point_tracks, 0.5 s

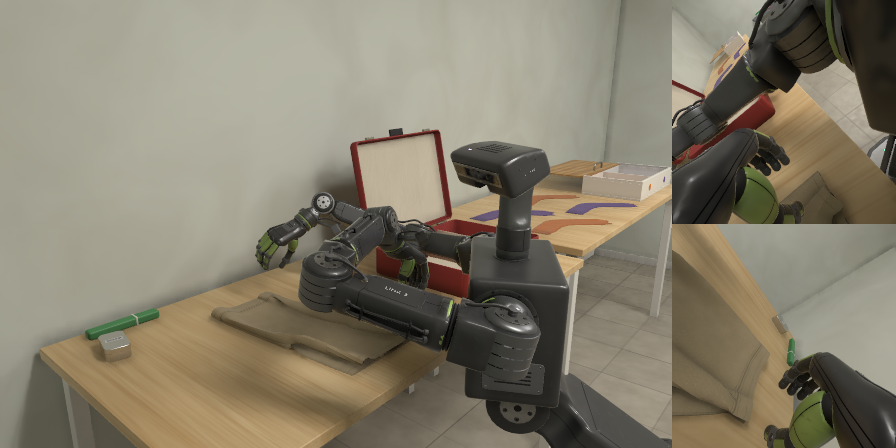R -177 116 1561, -39 87 30, -68 -5 -73, 46, tips 15 16 124, 21 77 125, 4 77 125, -13 77 122, -28 80 109. L 187 164 1336, 2 97 25, -70 20 -69, 46, tips 15 -16 124, 21 -77 125, 4 -78 125, -13 -78 122, -27 -80 109. Base. Camera 628, -2 -96 -26
0: (288.3, 227.1, 1.525)
1: (281.7, 263.4, 1.586)
2: (264.0, 263.5, 1.537)
3: (0.015, 0.016, 0.124)
4: (0.021, 0.077, 0.125)
5: (0.004, 0.077, 0.125)
6: (-0.013, 0.077, 0.122)
7: (-0.028, 0.080, 0.109)
10: (412.1, 243.3, 1.305)
11: (403.1, 294.1, 1.313)
12: (419.4, 286.5, 1.358)
13: (0.015, -0.016, 0.124)
14: (0.021, -0.077, 0.125)
15: (0.004, -0.078, 0.125)
16: (-0.013, -0.078, 0.122)
17: (-0.027, -0.080, 0.109)
base: (0.000, 0.000, 0.000)

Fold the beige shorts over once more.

0: (287.5, 226.4, 1.517)
1: (283.5, 262.6, 1.585)
2: (261.9, 263.6, 1.525)
3: (0.015, 0.004, 0.124)
4: (0.021, 0.089, 0.125)
5: (0.004, 0.090, 0.125)
6: (-0.013, 0.090, 0.122)
7: (-0.028, 0.092, 0.108)
10: (409.2, 241.4, 1.296)
11: (401.1, 292.8, 1.303)
12: (416.2, 284.6, 1.351)
14: (0.021, -0.078, 0.125)
15: (0.004, -0.078, 0.126)
